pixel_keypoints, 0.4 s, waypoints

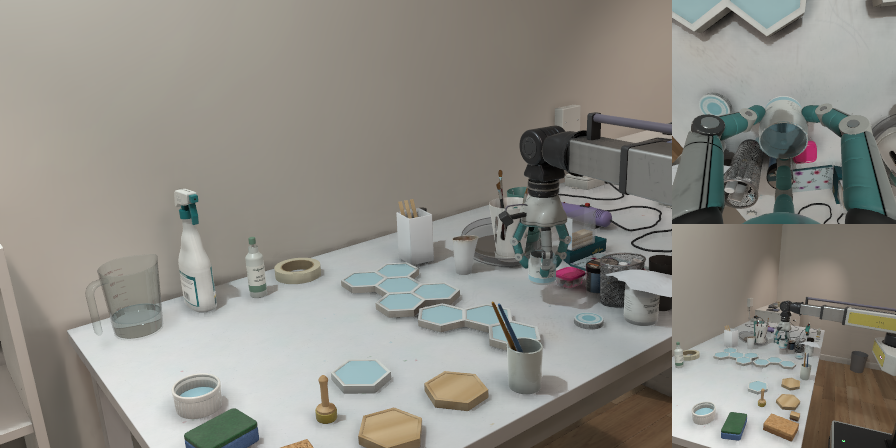R 419 82 1400, 7 95 31, 12 -31 94, 47, tips 0 -32 146, 27 15 146, -28 16 146. Camera 615, -8 -95 -30

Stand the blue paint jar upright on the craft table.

R704503509705593514701578504t500509498i488495496m512493496
